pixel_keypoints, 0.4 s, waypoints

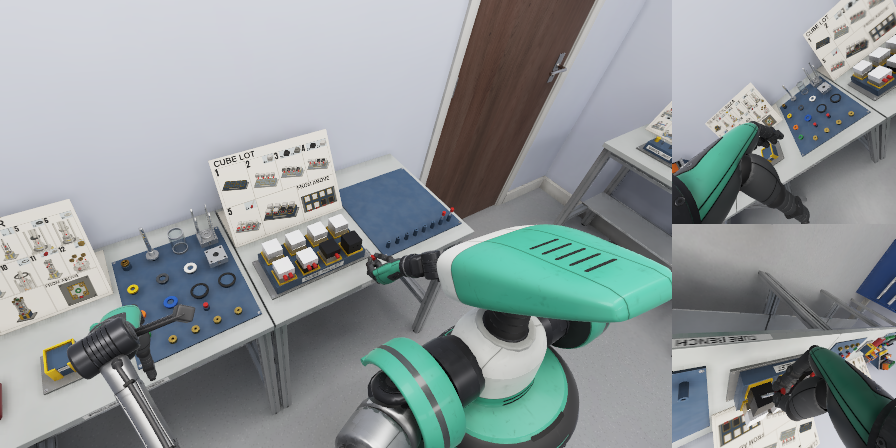R 118 107 1176, -41 -45 79, -58 80 15, 2, tips 15 36 124, 23 50 125, 6 55 125, -10 43 57, -22 42 51. L -351 222 705, -6 69 72, 51 64 -57, 96, tips 15 12 123, 21 -106 124, 4 -106 125, -13 -107 122, -28 -104 102. Base. Camera 1017, 6 -69 -72

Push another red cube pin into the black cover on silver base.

R542611509519567490516572490t501512496i500501499m499493496r500501499l501499501 L286628500
